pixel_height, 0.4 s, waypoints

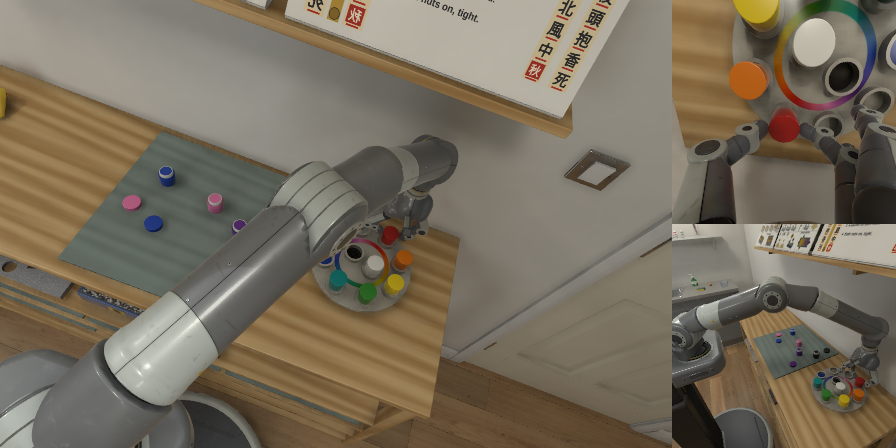R 311 858 564, 1 100 0, -97 1 22, 40, tips 0 -33 175, 30 96 176, 0 30 178, -30 95 176. Base. Camera 926, 16 82 54, 98 -19 0

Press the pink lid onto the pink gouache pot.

R391230067500500500512t500495500i500521486m500506500r500521488 B500500500
